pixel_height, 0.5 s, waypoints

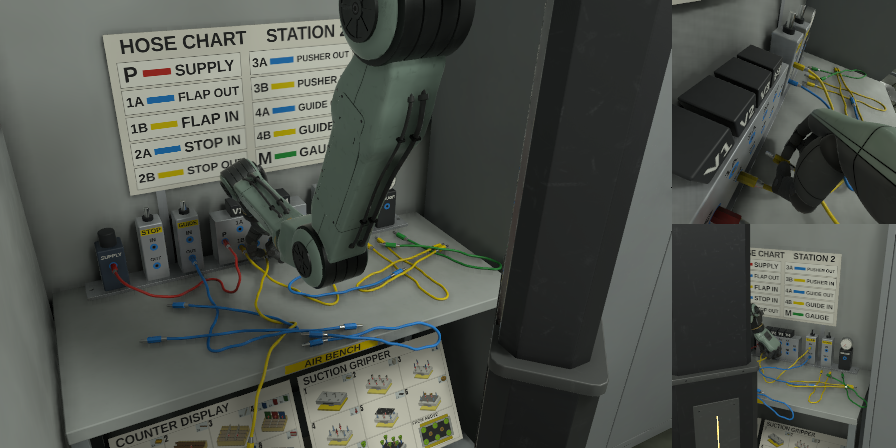R -165 698 1175, -35 93 15, 88 27 38, 0, tips 23 44 129, 25 68 131, 8 54 75, -13 52 67. Base. Camera 733, 0 46 89, 100 0 0

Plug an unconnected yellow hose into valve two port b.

R263257034500500500500t502512493i502486491m500501499r500501499 B500500500
